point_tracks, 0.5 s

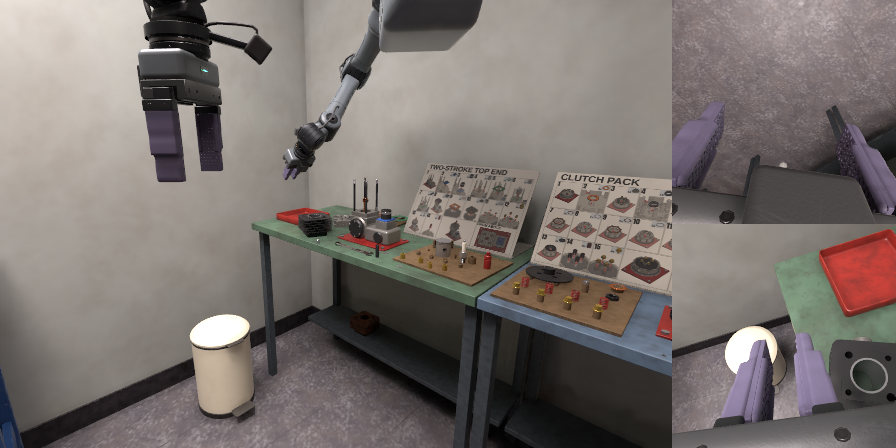R -167 -178 1300, -44 47 76, 81 -16 56, 21. L -174 -71 439, 1 97 26, 9 -26 96, 94. Base. Camera 403, -1 -97 -25
0: (300.9, 153.1, 1.209)
1: (283.6, 174.2, 1.289)
2: (293.7, 173.3, 1.312)
10: (180.7, 58.3, 0.409)
11: (211.9, 160.8, 0.494)
12: (167.5, 170.4, 0.384)
base: (0.000, 0.000, 0.000)

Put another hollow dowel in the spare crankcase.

0: (311.9, 187.4, 1.189)
1: (301.1, 204.3, 1.290)
2: (312.3, 203.4, 1.301)
10: (180.4, 57.7, 0.407)
11: (211.7, 160.5, 0.493)
12: (167.1, 170.0, 0.383)
